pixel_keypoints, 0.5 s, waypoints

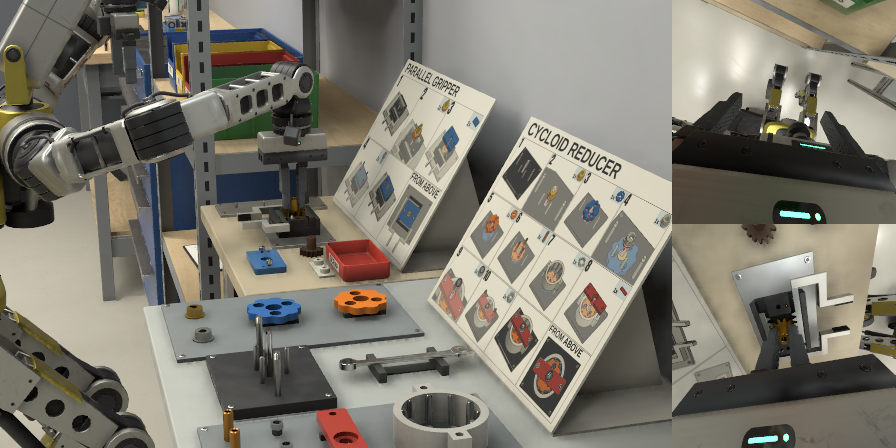R -73 -40 1927, 1 96 29, -96 9 -25, 14. L -418 -299 2214, 1 96 29, 38 27 -88, 110. Base. Camera 584, -1 -96 -29

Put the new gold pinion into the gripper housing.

R455368501462469500451470502 L285182500 B500500500
